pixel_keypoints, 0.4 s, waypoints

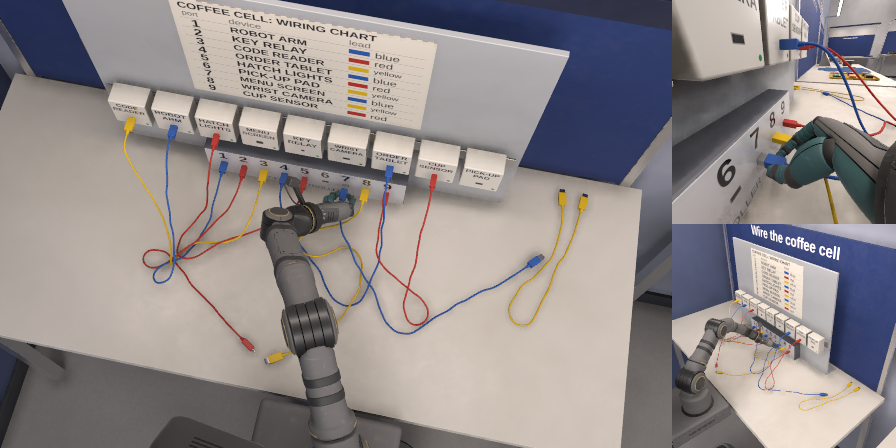R 16 -61 1851, 16 -40 90, 98 19 -9, 5, tips 13 27 105, 13 50 105, 6 37 54. Base. Camera 1755, 0 -37 -93

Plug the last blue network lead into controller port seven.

R498485501503453501511455501t501510497i501491497m500500500 B500500500
